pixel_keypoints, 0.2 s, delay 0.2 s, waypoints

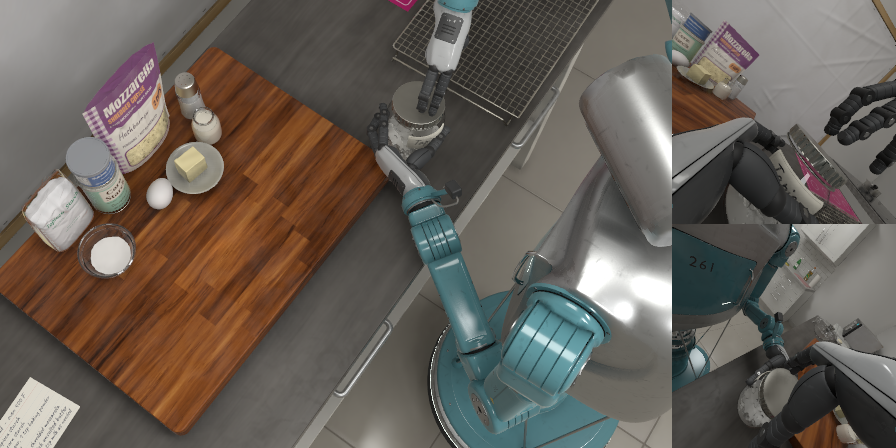R 174 -237 1372, 0 38 93, -39 85 -35, 96, tips 15 -12 123, 21 106 124, 4 106 125. L 130 -177 1442, 33 -84 43, 94 31 -12, 95, tips 14 13 122, 21 -101 126, 4 -94 125. Camera 1395, 0 -38 -93

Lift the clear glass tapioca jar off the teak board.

R613229511618253509588331511t500500500m500500500 L577420531621349531567327529t502459501i499531503m501518498
